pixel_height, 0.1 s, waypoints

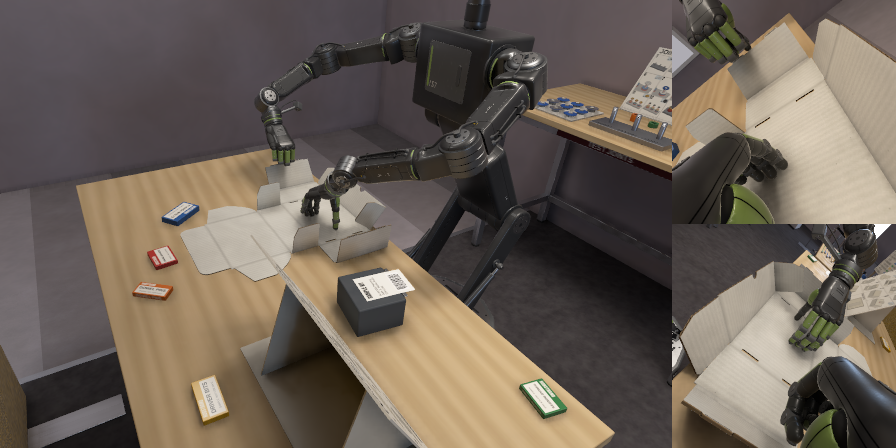R -140 662 1380, 1 100 -6, 49 -6 -87, 10, tips 16 13 108, 20 31 83, 6 43 74, -10 40 66, -22 39 59. L -12 713 1161, -1 100 1, 63 2 -77, 80, tips 15 4 124, 22 -92 126, 4 -91 125, -12 -95 122, -28 -95 107. Base. Camera 729, 2 53 85, 100 -3 0

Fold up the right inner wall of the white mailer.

R291168080474499484497t500503499i500500500m500500500r500500500l500500499 L325223000500499498498t501496501i500499500m499497501r500500500l500500499 B500500500
